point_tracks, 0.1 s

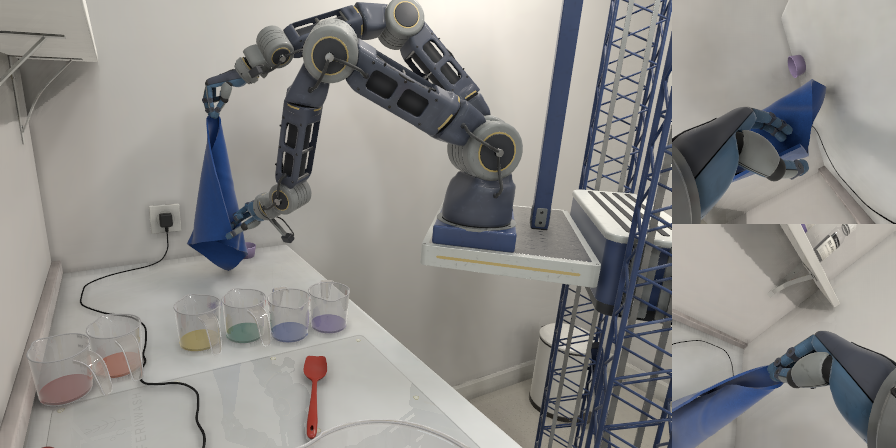R -297 -269 1095, -28 92 28, -96 -29 -2, 0, tips 11 37 105, 19 36 103, 2 45 107, -8 36 47. L -259 19 1126, -83 55 9, 9 28 -96, 40, tips 13 -13 105, 20 -65 106, 5 -66 106, -9 -34 56. Camera 494, 2 -96 -28
0: (222.9, 62.0, 1.062)
1: (216.5, 113.5, 1.095)
2: (208.5, 111.1, 1.095)
3: (0.011, 0.037, 0.105)
4: (0.019, 0.036, 0.103)
5: (0.002, 0.045, 0.107)
6: (-0.008, 0.036, 0.047)
10: (270.4, 203.9, 1.116)
11: (229.5, 234.3, 1.098)
12: (232.7, 227.2, 1.155)
13: (0.013, -0.013, 0.105)
14: (0.020, -0.065, 0.106)
15: (0.005, -0.066, 0.106)
16: (-0.009, -0.034, 0.056)

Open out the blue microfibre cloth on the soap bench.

0: (222.9, 61.9, 1.061)
1: (216.4, 113.5, 1.095)
2: (208.5, 111.1, 1.094)
3: (0.015, 0.058, 0.094)
4: (0.017, 0.031, 0.101)
5: (0.004, 0.031, 0.099)
10: (270.4, 204.0, 1.116)
11: (229.5, 234.3, 1.098)
12: (232.7, 227.2, 1.154)
14: (0.020, -0.065, 0.105)
